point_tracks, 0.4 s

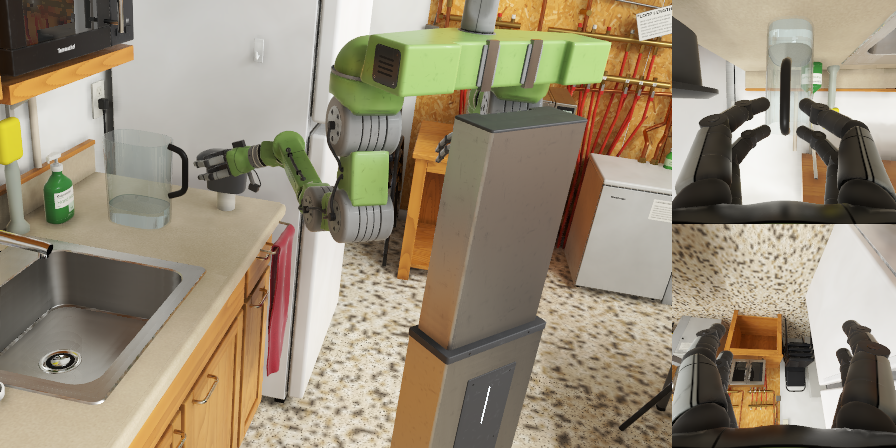R 372 -196 1944, -8 52 85, -99 -10 -3, 126, tips 18 -74 147, 18 74 147, -18 74 147, -18 -74 147. L -344 -149 1762, -91 14 40, -33 36 -87, 32, tips 18 24 147, 18 -24 146, -18 -24 146, -18 24 146. Camera 1709, 10 -91 -41
0: (473.4, 129.3, 1.842)
1: (487.7, 158.2, 1.946)
2: (438.1, 153.1, 1.941)
3: (0.018, -0.074, 0.147)
4: (0.018, 0.074, 0.147)
5: (-0.018, 0.074, 0.147)
6: (-0.018, -0.074, 0.147)
10: (243.1, 158.3, 1.714)
11: (199.5, 169.2, 1.740)
12: (209.3, 163.7, 1.785)
13: (0.018, 0.024, 0.147)
14: (0.018, -0.024, 0.146)
15: (-0.018, -0.024, 0.146)
16: (-0.018, 0.024, 0.146)

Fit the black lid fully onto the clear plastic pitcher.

0: (473.4, 129.4, 1.842)
1: (487.7, 158.3, 1.946)
2: (438.0, 153.2, 1.942)
10: (240.5, 159.0, 1.717)
11: (196.9, 169.6, 1.743)
12: (207.0, 164.0, 1.789)
13: (0.018, 0.024, 0.146)
